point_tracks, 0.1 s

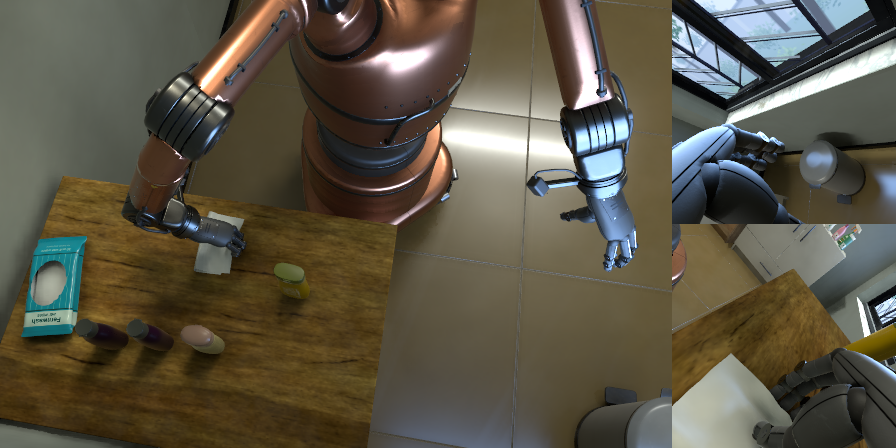R -224 37 1188, 7 36 93, 97 17 -15, 22, tips 13 23 104, 18 57 105, 3 58 105, -11 56 103. L 391 25 880, 2 36 93, -58 -76 30, 81, tips 13 10 103, 18 -89 104, 3 -89 105, -11 -90 102. Camera 1131, -2 -36 -93
0: (212.0, 219.5, 1.077)
1: (218.3, 238.8, 1.191)
2: (237.3, 242.4, 1.185)
3: (0.013, 0.023, 0.104)
4: (0.018, 0.057, 0.105)
5: (0.003, 0.058, 0.105)
6: (-0.011, 0.056, 0.103)
10: (622.3, 209.6, 0.768)
11: (564.5, 214.7, 0.895)
12: (611.0, 264.3, 0.865)
13: (0.013, 0.010, 0.103)
14: (0.018, -0.089, 0.104)
15: (0.003, -0.089, 0.105)
16: (-0.011, -0.090, 0.102)

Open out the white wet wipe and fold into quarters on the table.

0: (209.8, 219.6, 1.078)
1: (218.6, 239.1, 1.193)
2: (234.6, 242.1, 1.187)
3: (0.013, 0.025, 0.105)
4: (0.018, 0.053, 0.105)
5: (0.003, 0.054, 0.105)
6: (-0.011, 0.053, 0.102)
10: (622.1, 209.9, 0.768)
11: (564.3, 214.9, 0.895)
12: (610.8, 264.6, 0.865)
